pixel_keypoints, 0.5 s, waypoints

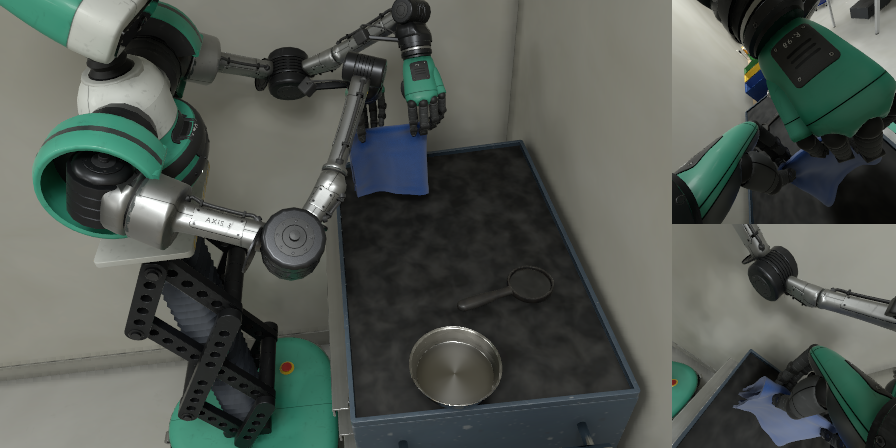R 51 -189 1191, 13 72 69, -8 -68 73, 6, tips 14 32 125, 22 52 126, 4 52 126, -13 48 123, -28 49 109. L 162 -195 1180, 12 71 70, -8 -69 72, 5, tips 15 -34 125, 21 -54 126, 4 -54 126, -13 -47 122, -28 -49 109. Camera 889, -13 -71 -69

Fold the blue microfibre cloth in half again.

R520312502526392504526383500t502520494i499491496m500494497r500498499l500500500 L580307502580378500582386504t501482494i499510497m500506498r500500500l500499500
